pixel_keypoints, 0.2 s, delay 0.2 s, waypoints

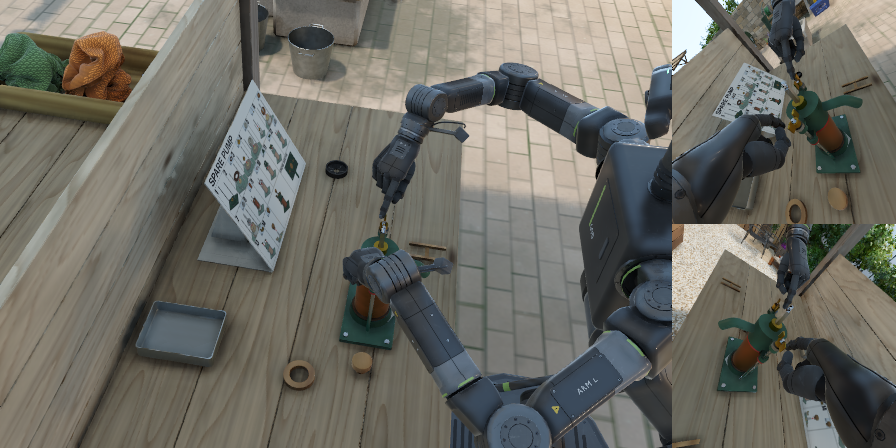R 128 -57 1471, -12 76 64, -55 49 -68, 0, tips 33 78 94, 27 116 119, 5 40 64, -10 38 58, -22 38 55. L 65 126 1286, -8 63 78, 26 76 -59, 0, tips 33 -78 94, 28 -109 122, 5 -40 64, -10 -38 59, -22 -37 54. Base. Camera 2000, 6 -70 -71

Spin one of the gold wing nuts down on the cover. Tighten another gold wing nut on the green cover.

R574399497t500501501i501495502m500500501r500500500l500500500 L545528511537589510534577510t500500500i500499500m500500500r500500501l500500500 B500500500
